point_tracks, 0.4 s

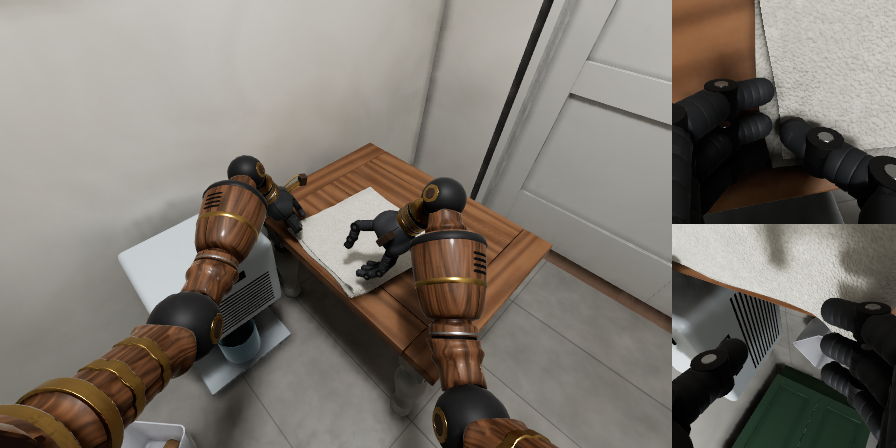R 51 69 742, -59 48 64, 57 82 -9, 45, tips 0 -32 145, 23 31 146, 0 31 147, -23 31 147. L -103 -4 900, 36 44 82, 44 70 -56, 4, tips 0 7 137, 23 -15 144, 0 -15 144, -23 -16 143. Head 3 46. Camera 1115, 0 -70 -72
0: (396.7, 228.4, 0.665)
1: (349.6, 242.1, 0.745)
2: (366.6, 266.3, 0.740)
3: (0.000, -0.032, 0.145)
4: (0.023, 0.031, 0.146)
5: (0.000, 0.031, 0.147)
6: (-0.023, 0.031, 0.147)
10: (273.2, 199.2, 0.801)
11: (298.0, 224.6, 0.893)
12: (294.7, 218.3, 0.907)
13: (0.000, 0.007, 0.137)
14: (0.023, -0.015, 0.144)
15: (0.000, -0.015, 0.144)
16: (-0.023, -0.016, 0.143)
head: (0.050, 0.798)

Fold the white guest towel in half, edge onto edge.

0: (396.6, 228.3, 0.665)
1: (349.5, 242.0, 0.745)
2: (366.5, 266.2, 0.740)
4: (0.023, 0.031, 0.147)
5: (0.000, 0.030, 0.147)
10: (271.8, 198.6, 0.805)
11: (298.4, 227.8, 0.888)
12: (292.4, 215.0, 0.916)
13: (0.000, 0.024, 0.145)
14: (0.023, -0.023, 0.146)
15: (0.000, -0.023, 0.146)
16: (-0.023, -0.024, 0.147)
